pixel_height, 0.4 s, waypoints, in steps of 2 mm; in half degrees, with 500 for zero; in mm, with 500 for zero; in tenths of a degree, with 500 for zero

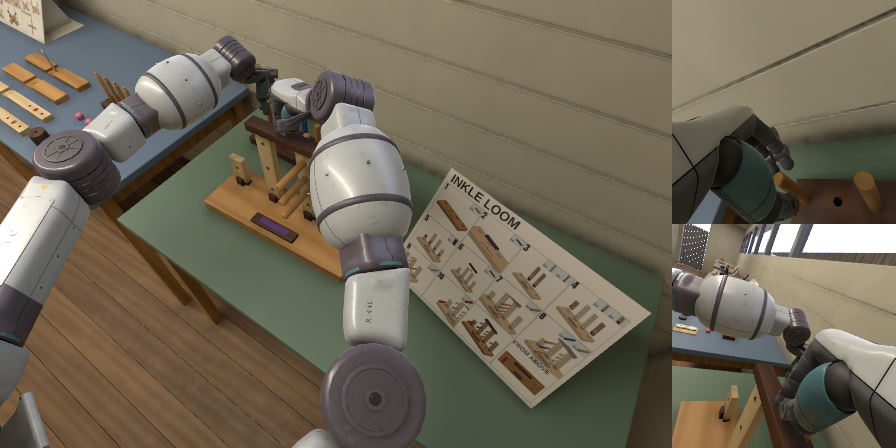R -132 553 660, -30 94 19, -41 -30 86, 0, tips 18 58 150, 26 67 156, 9 56 79. L -237 743 1011, 0 100 1, -11 1 -99, 30, tips 21 -33 154, 34 -83 155, 9 -84 154. Base. Camera 1637, -2 81 59, 100 3 0

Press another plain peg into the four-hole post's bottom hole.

R283134532499500498500t507520492i505469486m500500500 L266103447499501500494t500495499i500504500m500503500 B500500500
